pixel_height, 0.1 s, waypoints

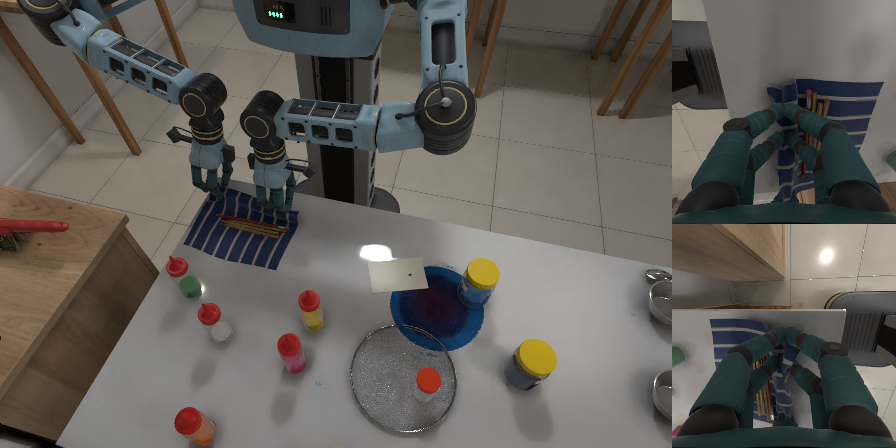R -294 687 613, -15 98 -14, 29 18 94, 0, tips 19 -3 132, 19 8 133, -19 4 132, -19 -10 133. L -148 694 569, -2 100 -8, -29 -8 -95, 0, tips 19 6 132, 19 -5 132, -19 -6 132, -19 8 132. Base. Camera 735, -3 80 59, 100 4 0

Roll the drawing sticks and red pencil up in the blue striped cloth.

R217184040488499504500t500511494i500483492m500484491r500519491 L281200034490500503501t500489495i500516492m500515492r500485493 B500500500
